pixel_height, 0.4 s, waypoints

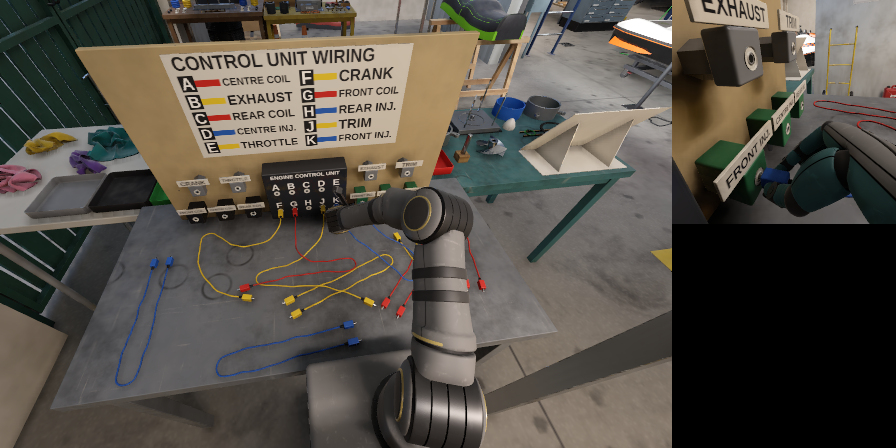R 92 644 638, -10 66 74, 99 0 13, 3, tips 13 29 104, 13 50 105, 6 38 53. Base. Head -8 49. Camera 707, 0 75 66, 100 0 0

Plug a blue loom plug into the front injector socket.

R362203063500499500497t503520492i505478490m500500500 B500500500
